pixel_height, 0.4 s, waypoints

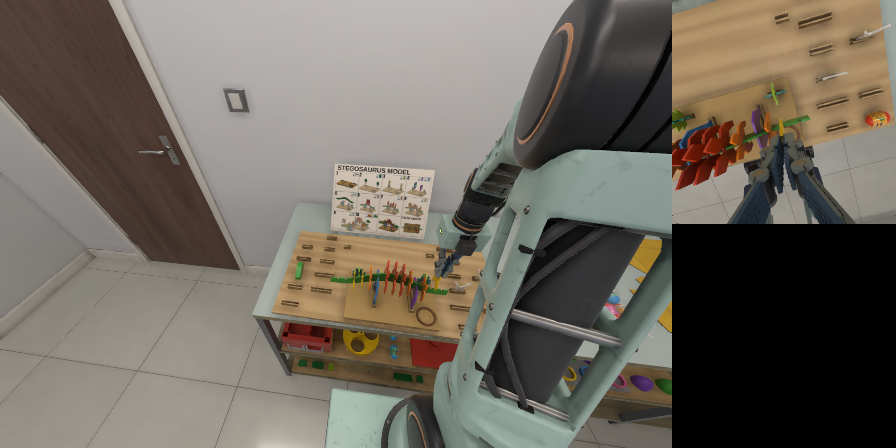R 299 529 374, 0 100 0, 99 0 -14, 3. Base. Camera 735, 0 68 73, 100 0 0

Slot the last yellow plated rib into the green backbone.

R439274185500500500497 B500500500
